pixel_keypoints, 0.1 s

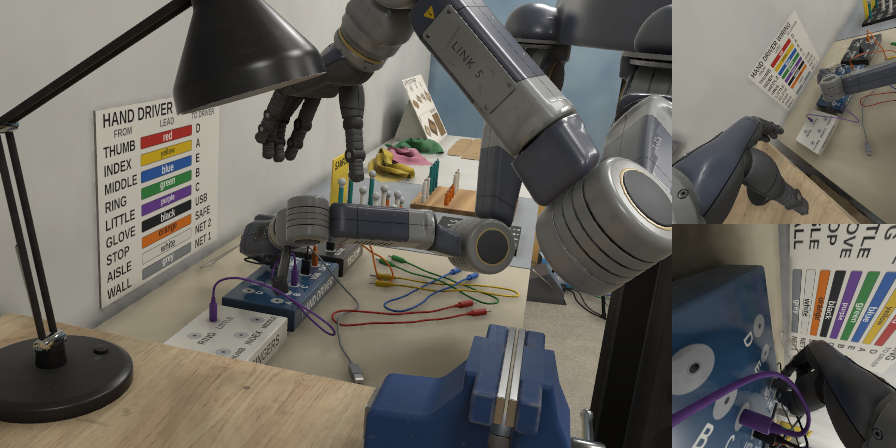R -116 69 1319, 19 38 90, -95 -16 27, 2, tips 10 35 123, 16 59 126, 6 45 63, -10 43 56, -22 41 51. L -18 -73 825, -11 96 26, 70 26 -67, 96, tips 15 12 123, 21 -106 124, 4 -106 125, -13 -107 122, -28 -104 102. Base. Camera 500, 6 -96 -28

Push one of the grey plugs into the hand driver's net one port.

R417521502441558502433555501t509528488i506469485m500500499r500500500l500500501 L493246501518420501450390500 B500500500
